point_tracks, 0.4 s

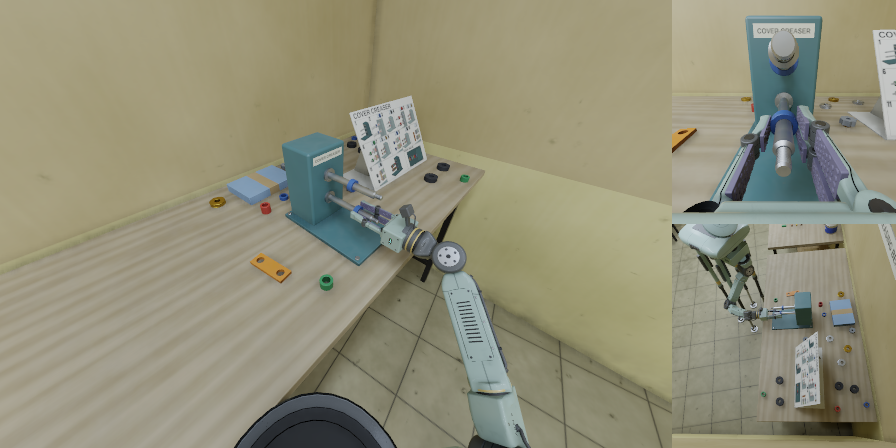R 71 -31 626, -73 -44 52, 68 -47 56, 32. Base. Head -12 40. Camera 476, 0 -76 -64
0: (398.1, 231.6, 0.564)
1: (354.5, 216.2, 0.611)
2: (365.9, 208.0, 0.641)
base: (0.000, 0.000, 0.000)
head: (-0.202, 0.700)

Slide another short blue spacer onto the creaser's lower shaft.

0: (394.3, 229.8, 0.569)
1: (352.4, 213.8, 0.620)
2: (361.8, 207.2, 0.643)
